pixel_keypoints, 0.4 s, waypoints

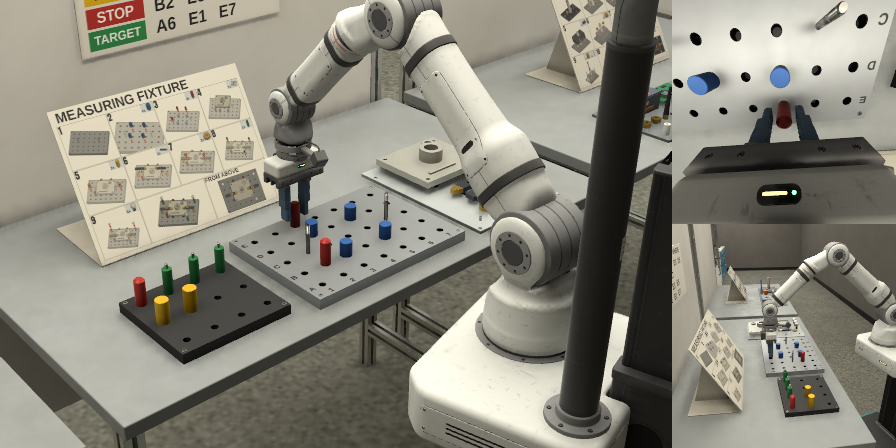R -80 -25 1909, 0 88 48, -75 31 -58, 32. Camera 949, 0 -88 -48

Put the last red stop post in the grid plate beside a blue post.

R453359483465438484442451482
